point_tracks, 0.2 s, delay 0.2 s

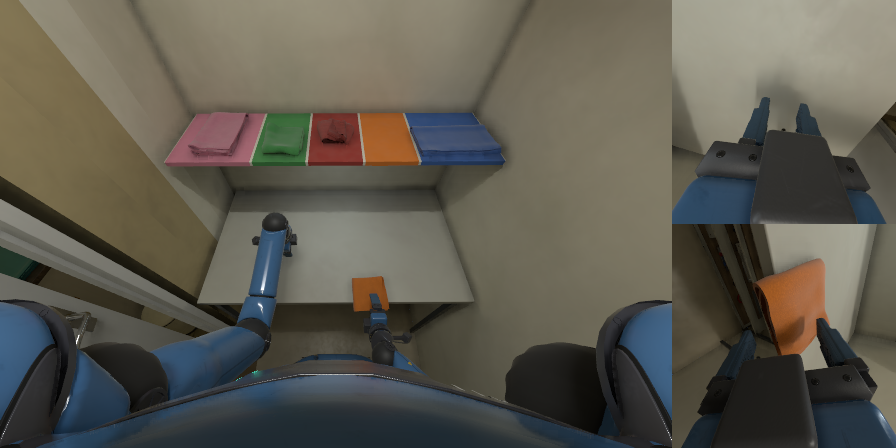R 138 311 827, 1 -23 97, 0 -97 -23, 88. L -188 99 896, 0 44 90, 3 90 -44, 40. Base. Head 0 54. Camera 1694, 0 -58 -81
0: (378.0, 329.8, 0.710)
1: (371.8, 320.2, 0.839)
2: (372.8, 294.1, 0.814)
10: (281.5, 236.2, 0.788)
11: (287.4, 254.9, 0.882)
12: (288.4, 240.7, 0.909)
base: (0.000, 0.000, 0.000)
head: (0.001, 0.948)

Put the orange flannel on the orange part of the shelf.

0: (376.5, 326.8, 0.736)
1: (370.3, 311.6, 0.867)
2: (372.1, 289.7, 0.826)
10: (281.5, 236.2, 0.788)
11: (287.4, 254.9, 0.883)
12: (288.3, 240.7, 0.909)
